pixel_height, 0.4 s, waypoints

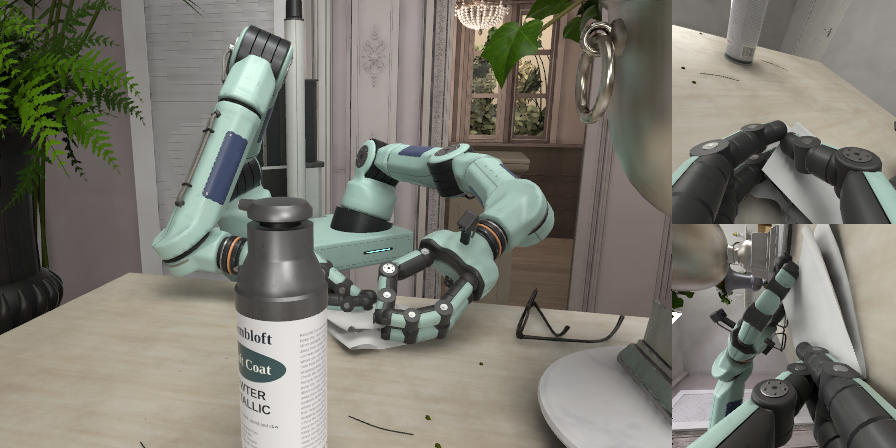R 29 253 748, 96 13 -26, -13 99 2, 0, tips 0 24 175, 15 22 191, -15 23 191. L 70 260 634, -74 37 -56, -67 -42 62, 0, tips 0 7 175, 15 -6 177, -15 -8 177. Camera 294, 0 22 98, 100 0 0

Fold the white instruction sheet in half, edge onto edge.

R354286034501500499500t500521486i500472491m500469491 L393311040500497500500t500507500i500492500m500495499
